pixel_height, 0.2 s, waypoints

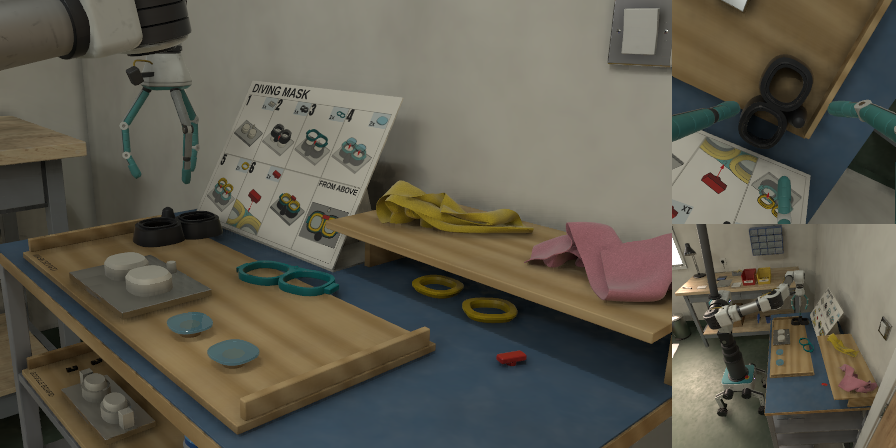R -288 253 1189, 0 100 0, -60 0 80, 104, tips 0 -58 200, 50 29 200, -50 29 200. Base. Camera 380, 0 28 96, 100 -1 0

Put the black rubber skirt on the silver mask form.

R171185100500501500501t500500500i500500500m500500500 B500500500
